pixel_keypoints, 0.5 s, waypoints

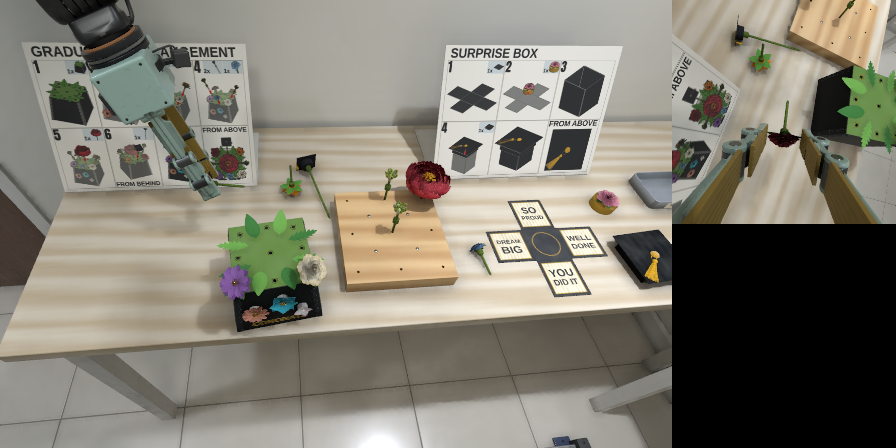R -246 -87 718, 28 67 69, 29 62 -73, 53. Base. Camera 671, 6 -60 -80

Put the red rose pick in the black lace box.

R379327378379425360371448353 B500500500
